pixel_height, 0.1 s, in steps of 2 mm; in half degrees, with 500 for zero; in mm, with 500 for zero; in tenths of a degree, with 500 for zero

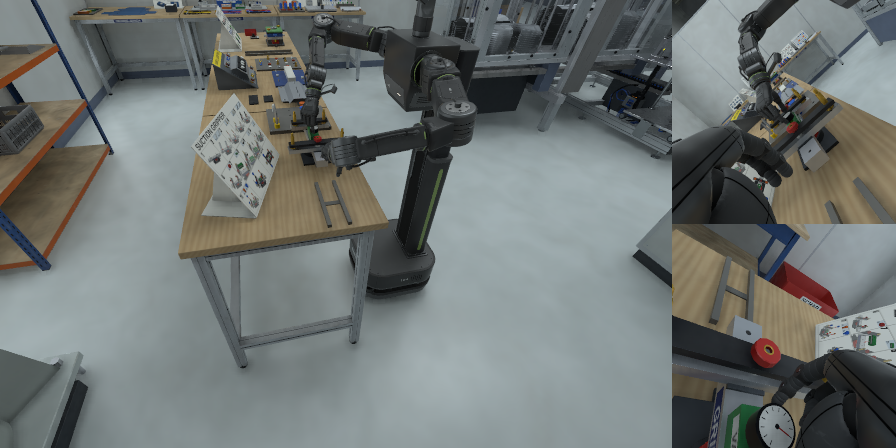R -81 581 1221, 3 100 -1, -29 0 -96, 24, tips 4 14 105, 21 64 105, 5 37 59, -8 34 53, -18 33 47. L 11 525 848, -8 94 33, 23 34 -91, 52, tips 13 -7 105, 20 -71 106, 6 -72 105, -9 -34 55, -18 -33 50. Base. Camera 1595, 1 67 74, 100 -2 0

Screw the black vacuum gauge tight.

R312127507500500500489t490509499i509492499m500500500r500500500l500500501 L335164535500500500501t500500500i500500500m500500500r500500500l500500500 B500500500
